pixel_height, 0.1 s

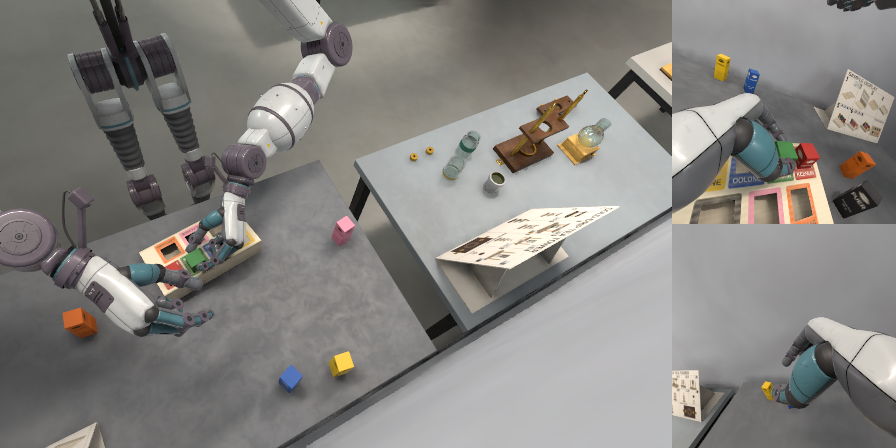R -124 692 210, 75 62 23, 43 -19 -88, 24, tips 22 27 153, 22 88 155, 8 55 93. L -183 954 395, -68 54 -51, -60 -1 80, 17, tips 21 -32 153, 23 -84 154, 9 -56 79. Base. Camera 1049, 13 88 46, 99 -15 0

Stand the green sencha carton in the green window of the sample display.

R197298357500500500499t500500500i501499500m500500500 L198256090500500500485t501491498i502509498m500501501 B500500500
